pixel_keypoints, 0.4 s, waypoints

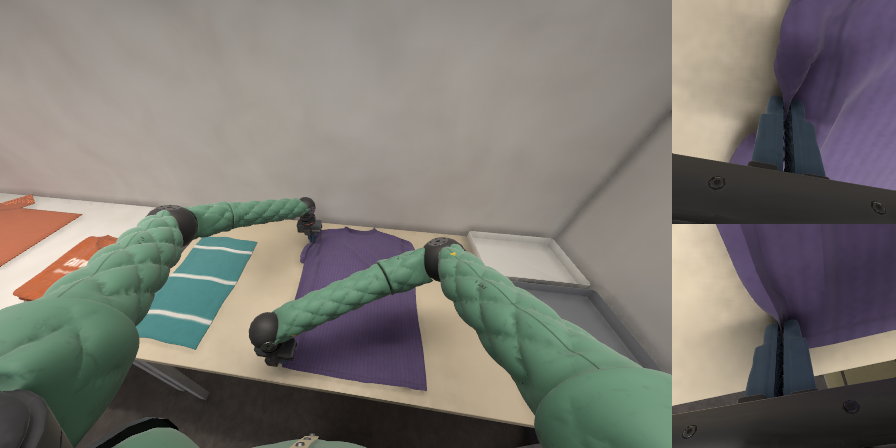R -171 435 722, 5 76 65, 99 5 -13, 3. L -117 83 1117, 8 76 65, 99 3 -16, 4. Base. Camera 823, 0 -75 -66

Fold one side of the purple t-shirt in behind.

R440674471445696475449697477 L475489482478517485477517483 B500500500
